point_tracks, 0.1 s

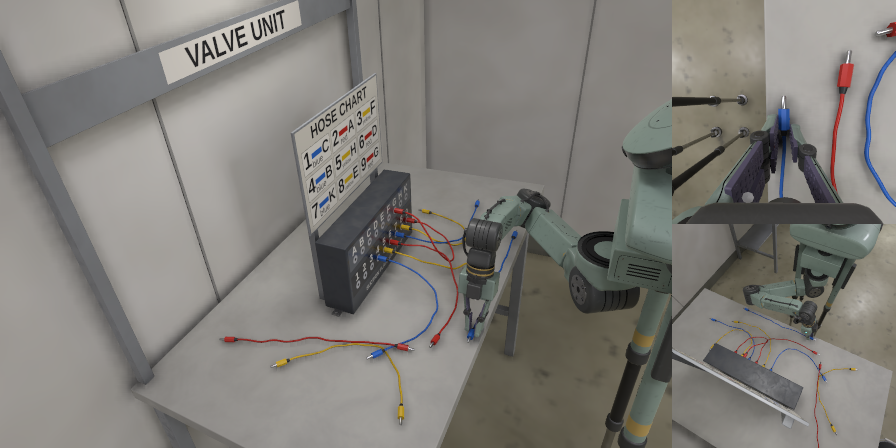R 342 251 1223, 1 92 39, -86 -19 47, 14. Base. Camera 934, -11 -83 -54
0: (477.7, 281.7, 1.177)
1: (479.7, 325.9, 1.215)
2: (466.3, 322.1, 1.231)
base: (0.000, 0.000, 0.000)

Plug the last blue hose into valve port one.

0: (477.1, 275.1, 1.170)
1: (476.1, 319.0, 1.212)
2: (468.1, 316.6, 1.222)
